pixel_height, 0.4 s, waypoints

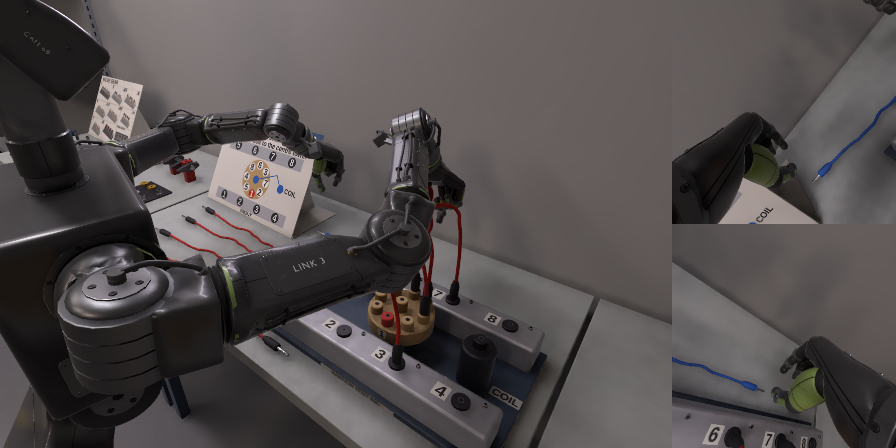R 203 428 750, -2 98 -21, 78 15 60, 13, tips 15 28 124, 15 67 126, 7 43 74, -10 40 66, -22 39 60. L -26 422 924, 0 98 18, -82 10 -56, 13, tips 15 -27 124, 15 -66 125, 6 -43 74, -10 -40 66, -21 -39 59. Base. Camera 602, -1 50 86, 100 2 0

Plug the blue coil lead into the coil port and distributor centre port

R435219173501500500501t501500500i500499499m500500500r500500499l501501499 L329184181500500500499t500499500i500500500m500500500r500500500l500500499 B500502498
